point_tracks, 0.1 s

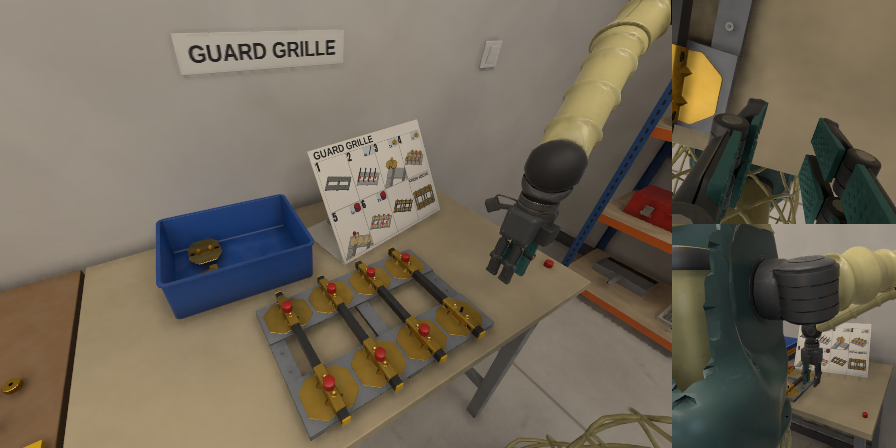R 364 90 652, -2 81 58, 87 -27 42, 36. Base. Camera 555, 1 -81 -58
0: (528.2, 219.2, 0.582)
1: (497.8, 270.0, 0.640)
2: (514.5, 261.2, 0.663)
base: (0.000, 0.000, 0.000)

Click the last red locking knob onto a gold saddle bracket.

0: (540.6, 213.0, 0.600)
1: (510.1, 263.0, 0.658)
2: (526.0, 254.5, 0.681)
